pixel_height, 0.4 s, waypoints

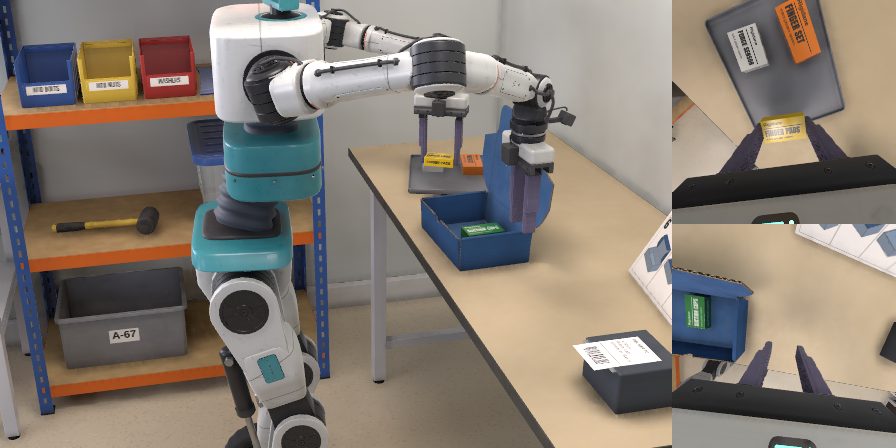R 344 706 1636, 0 100 0, 25 0 -97, 44. L 246 774 2201, 0 100 0, 95 0 -30, 72. Base. Camera 857, -1 40 92, 100 2 0

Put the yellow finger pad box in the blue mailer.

R522220152 L433160102500549500487 B500500500
